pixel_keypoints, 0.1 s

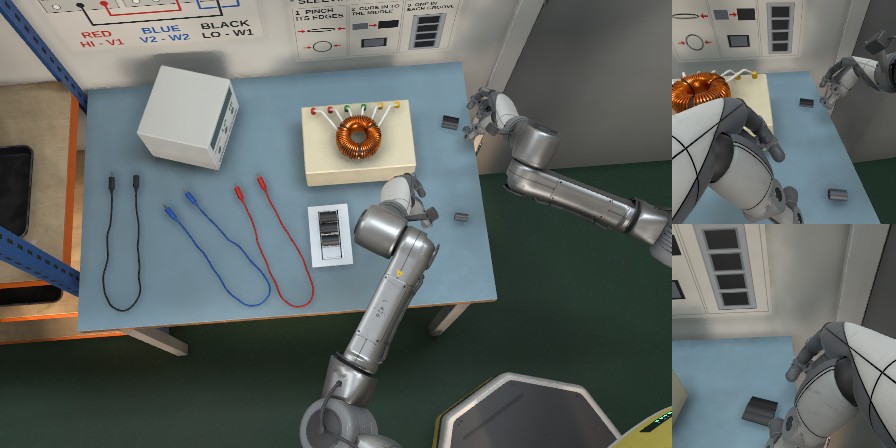R 295 -239 1473, -56 12 82, 23 -93 29, 27, tips 15 21 122, 16 81 123, 7 47 80, -11 43 71. L 183 -39 1328, 57 25 78, 21 88 -43, 17, tips 16 -27 122, 18 -74 124, 7 -47 80, -11 -43 71. Base. Camera 1382, -2 -30 -95

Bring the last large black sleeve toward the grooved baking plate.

R669320500627353501630329499t501500500i500500500m500500500r500500500 L572445536602488531600460531t500500500i500499500m499500500r500500501 B500500500
